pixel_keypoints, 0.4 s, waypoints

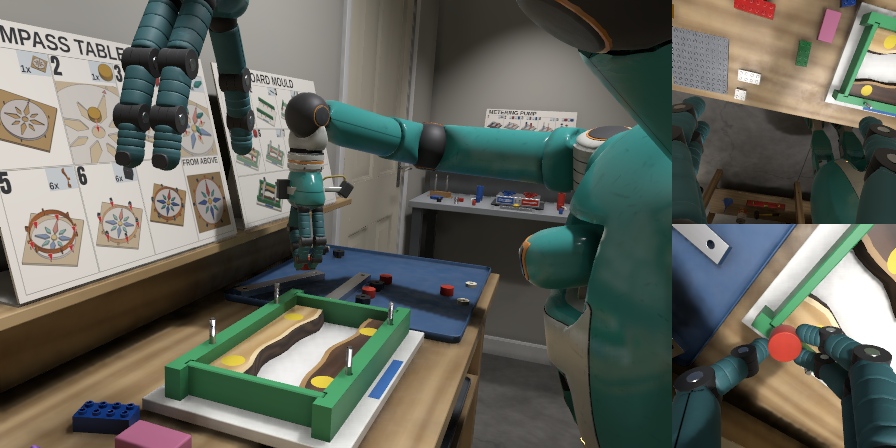R -57 57 912, -5 98 19, 39 19 -90, 19, tips 0 -19 145, 12 18 146, -12 15 146. L -94 -60 388, -5 98 19, 20 -18 96, 126, tips 0 75 145, 12 -74 147, -12 -74 147. Base. Camera 1218, 5 -98 -19

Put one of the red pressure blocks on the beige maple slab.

R464454456462562451460568463t500510497i500491497m500494498 L369121500 B500500500
